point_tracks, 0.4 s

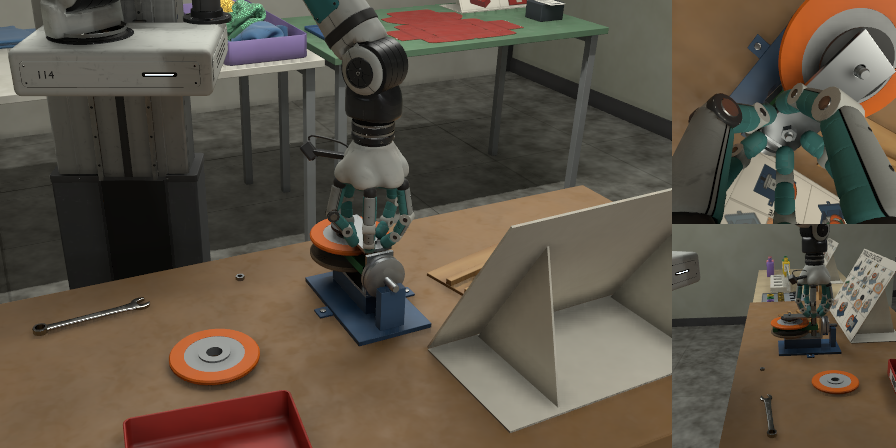R 50 17 1164, -1 90 44, 97 -10 21, 32, tips 0 -24 147, 19 -24 146, 14 19 146, -13 20 146, -23 -8 146. Camera 664, 1 -89 -45
0: (371.3, 158.2, 1.110)
1: (351.9, 236.4, 1.158)
2: (386.2, 232.9, 1.169)
3: (0.000, -0.024, 0.147)
4: (0.019, -0.024, 0.146)
5: (0.014, 0.019, 0.146)
6: (-0.013, 0.020, 0.146)
7: (-0.023, -0.008, 0.146)

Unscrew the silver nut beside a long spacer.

0: (375.5, 157.9, 1.113)
1: (358.2, 229.1, 1.181)
2: (388.5, 239.4, 1.152)
4: (0.023, -0.005, 0.146)
5: (0.014, 0.020, 0.146)
6: (-0.016, 0.020, 0.147)
7: (-0.024, -0.007, 0.147)
